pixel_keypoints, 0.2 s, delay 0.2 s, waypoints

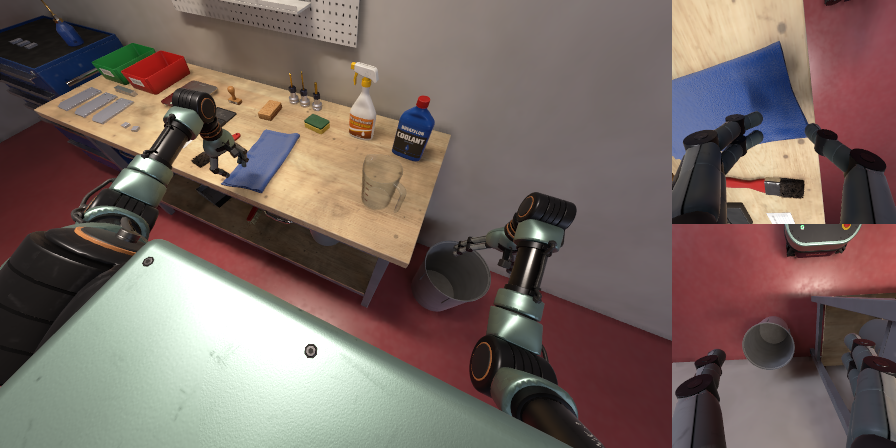R 425 102 678, 0 53 85, -90 -36 23, 126, tips 0 -75 146, 12 74 147, -12 74 147. L -340 -187 783, 1 42 91, -63 70 -32, 46, tips 0 32 145, 12 -31 147, -12 -31 147. Camera 1549, 0 -53 -85

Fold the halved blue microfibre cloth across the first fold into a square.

R671522500672566500620536500 L383382506396434501406408510t500500500i500500500m500500500
